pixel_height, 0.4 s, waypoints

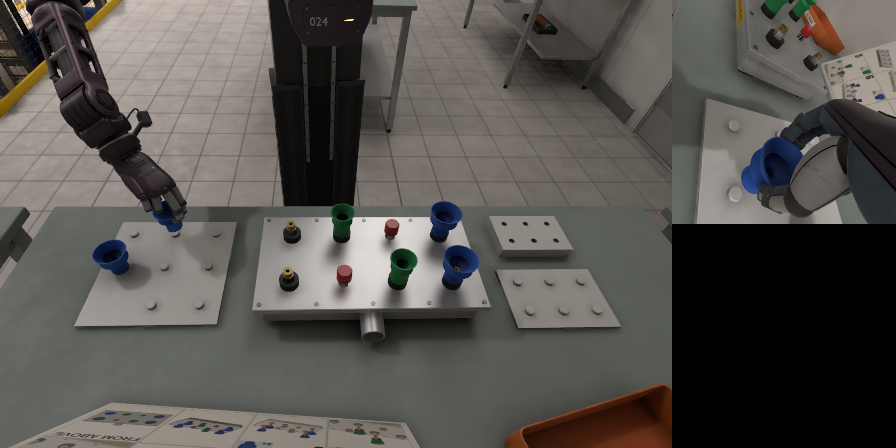R -292 502 479, 1 100 -8, 84 -6 -55, 32, tips 13 18 104, 19 62 105, 6 63 105, -8 33 49, -18 34 44. Base. Camera 583, 2 74 67, 100 -3 0

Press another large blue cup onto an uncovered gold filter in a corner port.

R194209129500500500483t501513497i500492499m499492498r500501499l500501499 B500500500
